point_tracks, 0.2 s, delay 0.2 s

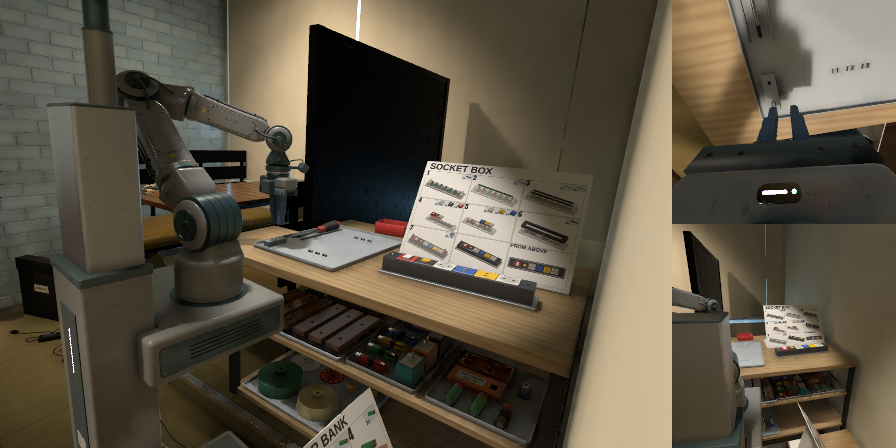R -165 -13 1091, -4 97 22, 74 18 -65, 18. Base. Camera 323, 5 -97 -22
0: (277.2, 175.9, 1.064)
1: (272.5, 217.1, 1.103)
2: (281.0, 219.4, 1.078)
base: (0.000, 0.000, 0.000)

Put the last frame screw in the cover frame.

0: (270.3, 187.3, 1.079)
1: (265.4, 227.5, 1.118)
2: (274.2, 230.0, 1.095)
